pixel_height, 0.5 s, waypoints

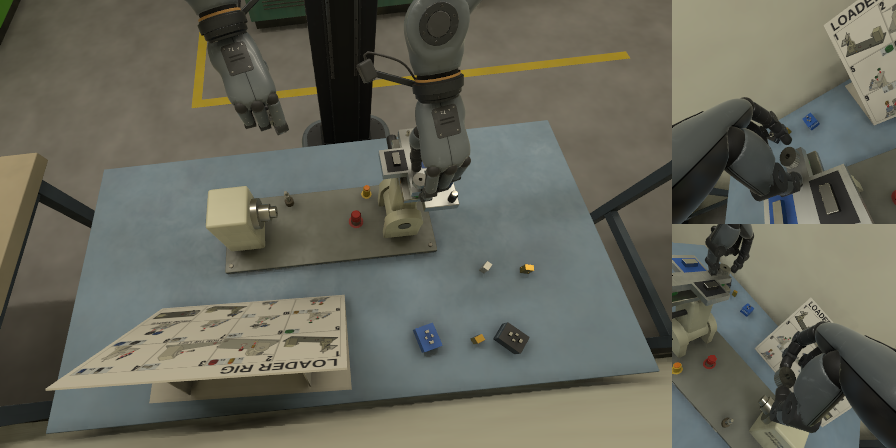R -133 431 374, 0 100 0, 35 0 -94, 10, tips 17 28 108, 25 63 109, 6 45 64, -14 43 56. L 118 473 281, 0 100 0, -27 0 96, 23, tips 17 -19 123, 26 -73 125, 6 -44 75, -13 -40 66. Base. Camera 752, -5 92 40, 100 5 0

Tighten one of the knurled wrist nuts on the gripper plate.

R270121321500501501490t501504499i500495498m500500500r500500500 L422178279500500500501t500501500i500499499m500500500r500500500 B499500500
